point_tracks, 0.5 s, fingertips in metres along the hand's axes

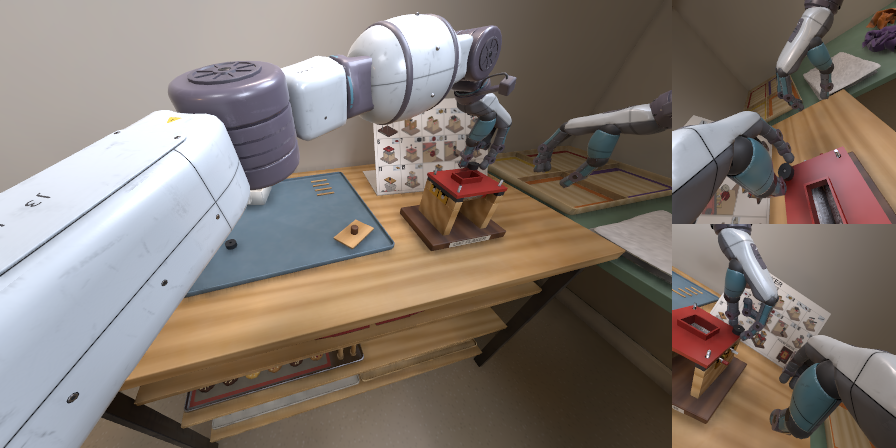R 530 -125 541, -6 71 70, -22 -69 69, 45, tips 22 25 153, 29 90 155, 6 91 154. L 363 -164 587, 0 78 62, -91 25 -33, 6, tips 6 -40 154, 37 -78 155, 9 -55 88. Camera 405, 0 -78 -62
0: (598.0, 119.6, 0.457)
1: (567.0, 178.6, 0.519)
2: (542.8, 164.2, 0.564)
3 thumb: (0.022, 0.025, 0.153)
4 index: (0.029, 0.090, 0.155)
5 middle: (0.006, 0.091, 0.154)
10: (493.9, 110.2, 0.512)
11: (470.0, 161.2, 0.583)
12: (476.9, 159.6, 0.591)
13 thumb: (0.006, -0.040, 0.154)
14 index: (0.037, -0.078, 0.155)
15 middle: (0.009, -0.055, 0.088)

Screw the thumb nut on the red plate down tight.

0: (598.1, 119.6, 0.457)
1: (567.1, 178.6, 0.518)
2: (542.9, 164.2, 0.563)
3 thumb: (0.022, 0.024, 0.153)
10: (494.0, 110.2, 0.512)
11: (470.8, 161.0, 0.584)
12: (476.2, 159.7, 0.590)
13 thumb: (0.022, -0.045, 0.152)
14 index: (0.024, -0.072, 0.154)
